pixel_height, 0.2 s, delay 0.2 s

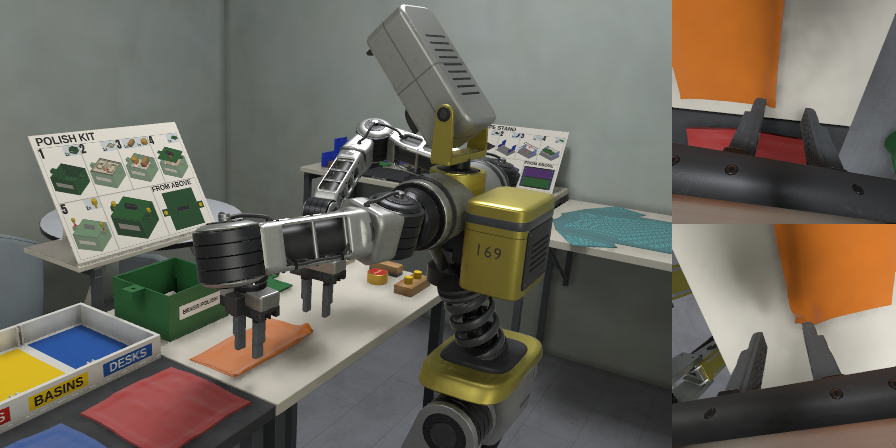R -19 544 1260, 0 100 -1, -85 0 52, 38. L -138 548 1078, 0 100 0, 76 1 -65, 37. Base. Camera 610, 1 27 96, 100 -4 0

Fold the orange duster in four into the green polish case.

R320296080501483500504 L247337072500529500508
